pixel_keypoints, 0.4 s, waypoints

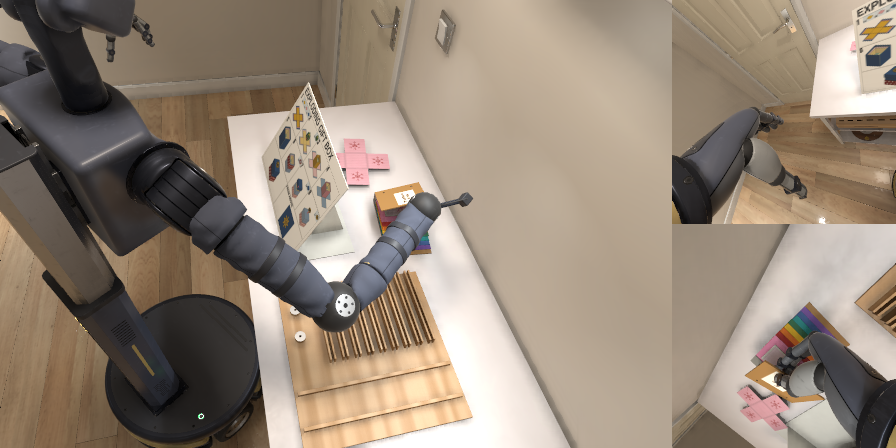R 213 -58 1206, -10 -54 84, 21 81 55, 0, tips 15 40 124, 23 52 126, 7 52 125, -10 43 56, -22 42 51. L -542 -460 1176, -6 63 78, -66 56 -50, 96, tips 15 12 123, 21 -106 124, 4 -106 125, -13 -107 122, -28 -104 102. Base. Camera 1002, 6 -63 -78

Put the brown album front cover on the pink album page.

R591495518579457519578467518t502522490i498489495m499490494r500500500l501500500 L281170500 B500500500
